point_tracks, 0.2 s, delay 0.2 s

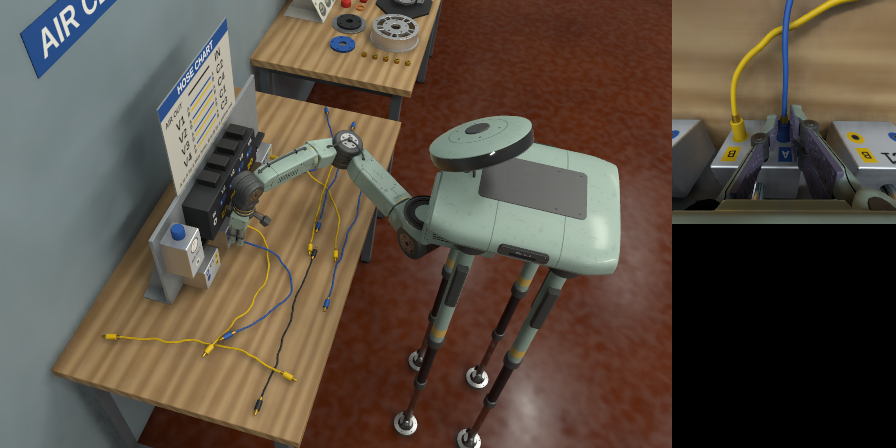R -304 39 1877, -24 58 78, -26 73 -63, 15. Base. Camera 1528, 4 -64 -76
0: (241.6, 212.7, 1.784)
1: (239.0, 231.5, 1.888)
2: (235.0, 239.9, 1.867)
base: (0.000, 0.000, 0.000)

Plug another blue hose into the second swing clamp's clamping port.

0: (241.7, 212.4, 1.785)
1: (240.0, 229.9, 1.893)
2: (234.5, 241.2, 1.863)
